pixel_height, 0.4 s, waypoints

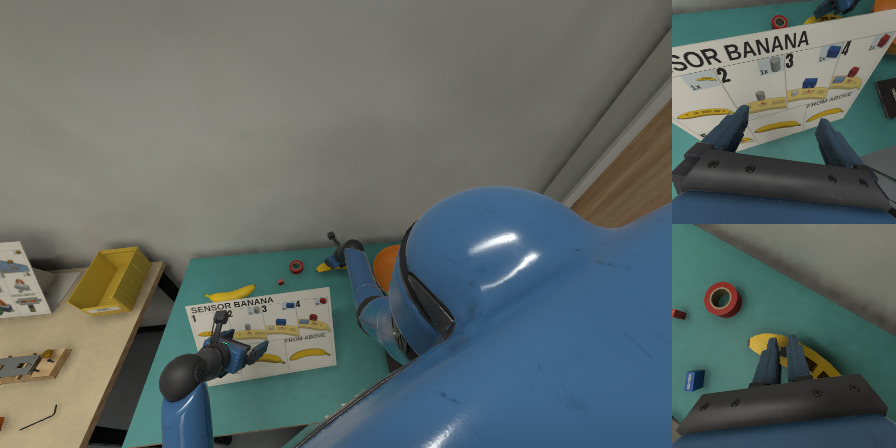R -30 898 633, -41 83 37, 66 0 75, 14. L -241 705 234, 16 82 55, 96 0 -29, 94. Base. Camera 949, 0 72 69, 100 0 0

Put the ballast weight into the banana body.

R328261041500500500486 L246340245 B500500500
